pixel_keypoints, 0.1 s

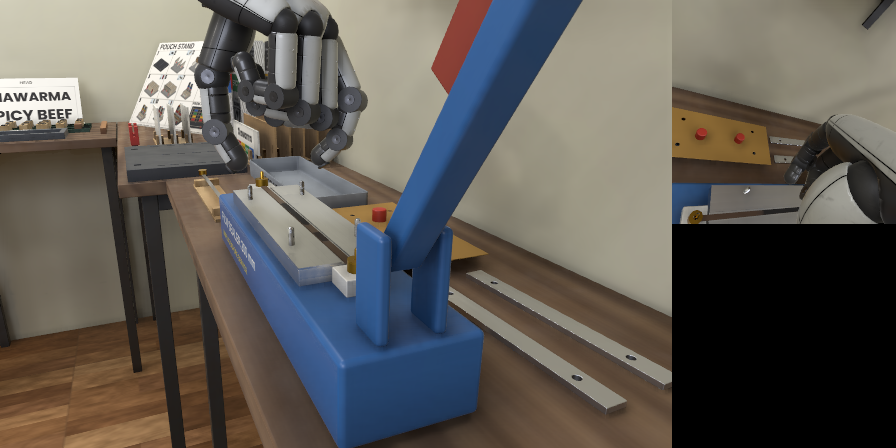R -52 -63 474, 1 95 31, 98 5 -18, 39, tips 21 23 173, 21 106 167, 9 61 106, -14 57 94, -30 55 85. Base. Camera 205, 0 -95 -31

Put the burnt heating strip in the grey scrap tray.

R436196525419394527464399517t500505488i503489489m500500500r500500500l500500500 B500500500
